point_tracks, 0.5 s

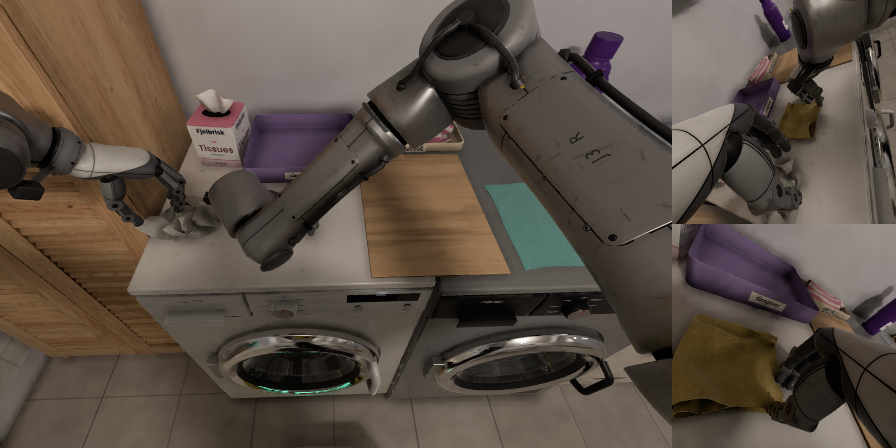R -88 20 691, 2 63 78, 54 -66 52, 24, tips 15 31 134, 25 71 135, 6 71 135, -11 72 131. L -313 -22 567, 0 66 76, -79 47 -41, 49, tips 13 -19 134, 25 -83 136, 7 -83 135, -11 -84 131. Base. Head 0 49. Camera 551, 0 -66 -75
0: (286.2, 192.7, 0.598)
1: (287.4, 239.3, 0.680)
2: (299.8, 225.4, 0.703)
3: (0.015, 0.031, 0.134)
4: (0.025, 0.071, 0.135)
5: (0.006, 0.071, 0.135)
6: (-0.011, 0.072, 0.131)
10: (121.5, 154.3, 0.476)
11: (135.2, 219.5, 0.553)
12: (174.9, 201.7, 0.581)
13: (0.013, -0.019, 0.134)
14: (0.025, -0.083, 0.136)
15: (0.007, -0.083, 0.135)
16: (-0.011, -0.084, 0.131)
base: (0.000, 0.000, 0.000)
head: (0.000, 0.851)

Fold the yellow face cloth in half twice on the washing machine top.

0: (285.8, 193.8, 0.600)
1: (287.5, 240.5, 0.682)
2: (299.0, 226.0, 0.706)
3: (0.016, 0.031, 0.134)
4: (0.025, 0.070, 0.135)
10: (121.4, 154.2, 0.477)
11: (135.0, 219.4, 0.553)
12: (174.9, 201.6, 0.581)
